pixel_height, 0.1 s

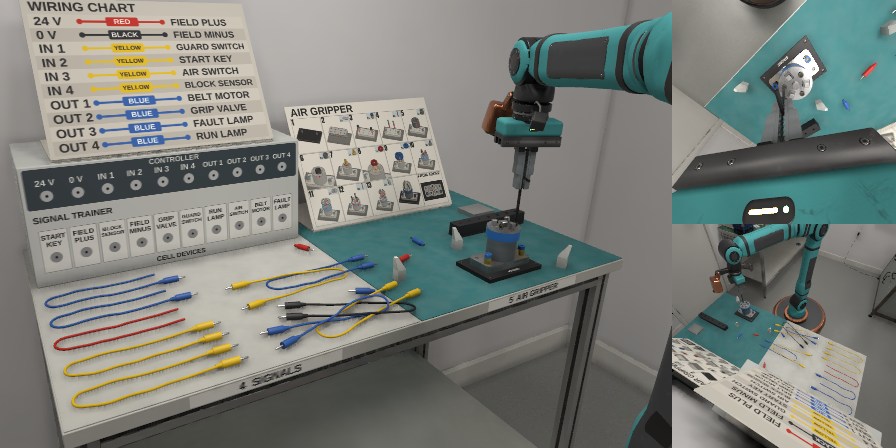R 363 304 1062, 0 100 0, -100 0 -8, 4. Base. Camera 485, 1 35 94, 100 -2 0

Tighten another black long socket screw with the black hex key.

R520181180500428500496 B500500500
